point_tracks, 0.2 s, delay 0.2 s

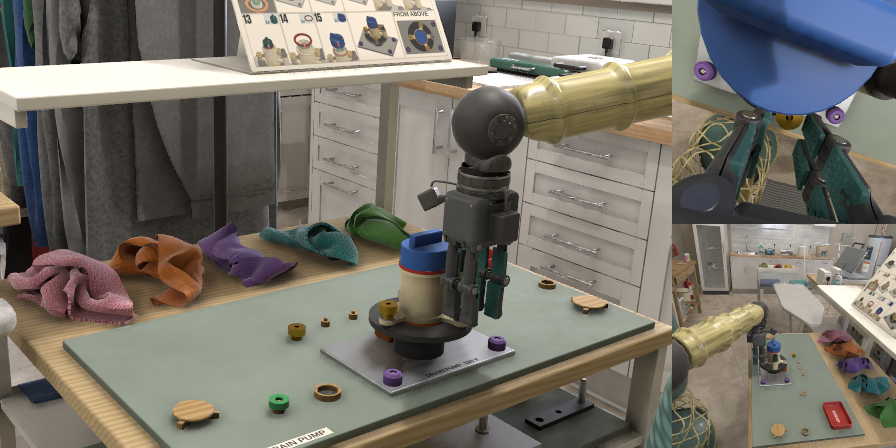R 173 100 1133, -3 95 30, 77 -16 61, 32. Camera 533, 3 -95 -30
0: (479.8, 211.3, 1.097)
1: (457.8, 306.8, 1.117)
2: (485.8, 297.8, 1.149)

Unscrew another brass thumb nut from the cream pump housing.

0: (473.8, 211.7, 1.094)
1: (452.9, 303.7, 1.126)
2: (479.8, 302.1, 1.134)
